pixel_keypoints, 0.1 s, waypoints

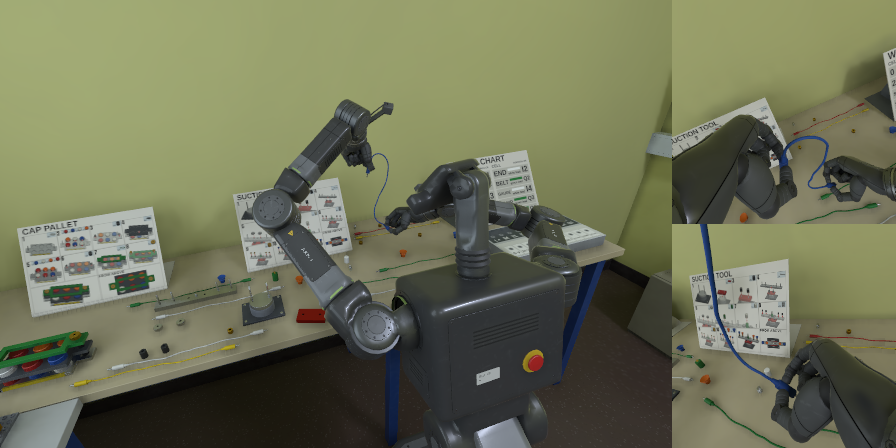R 175 27 1121, -66 74 14, -28 -42 86, 1, tips 18 34 106, 19 56 108, 6 45 62, -10 43 56, -22 42 51. L 101 -164 1002, 39 77 50, 27 42 -86, 2, tips 18 -34 107, 19 -56 108, 6 -45 63, -10 -43 56, -22 -42 50. Base. Camera 1496, -6 -89 -46

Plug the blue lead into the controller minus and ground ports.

R572478504548517508548515500t500504498i501495498m500500500r500500500l500500500 L520355493533411497532409490t501496498i501506496m500500500r500500500l500500500 B500500500
